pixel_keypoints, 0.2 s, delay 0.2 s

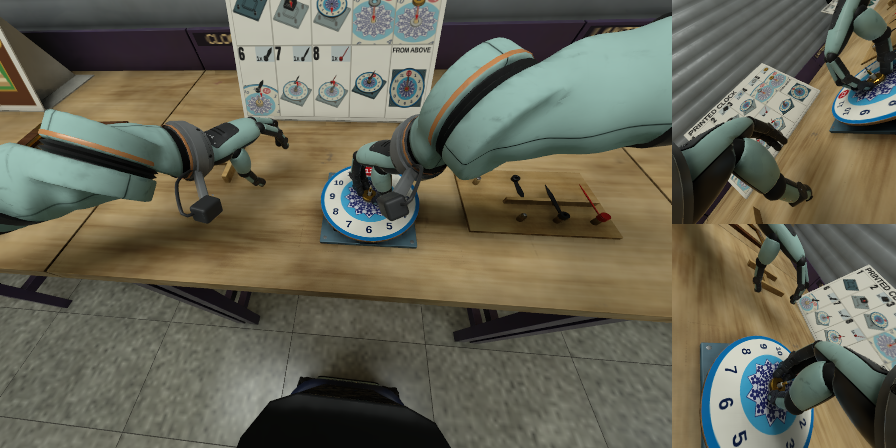R 53 -47 355, 4 53 85, -54 -70 46, 15, tips 12 26 104, 20 53 105, 5 55 105. L -108 -103 371, 26 19 95, -47 88 -5, 60, tips 13 -3 104, 18 -75 105, 4 -75 105. Base. Camera 317, -4 -53 -85

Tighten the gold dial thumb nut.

R541355505535462512530448495t506516495i499494498m500491497 L379335501422439500447373501t500500500i501500500m500501500 B500500500
